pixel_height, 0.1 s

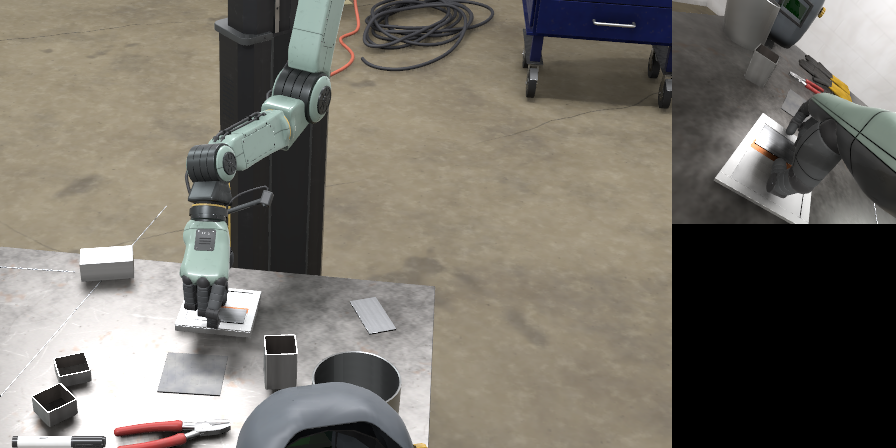R -155 1152 1569, 4 100 -5, -6 -5 -100, 30, tips 22 22 130, 22 90 131, 8 52 87, -14 50 76. Camera 1164, 2 52 85, 100 -4 0

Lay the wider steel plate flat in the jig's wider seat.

R217311020500500500501t500500500i500501500m500500502r500498504
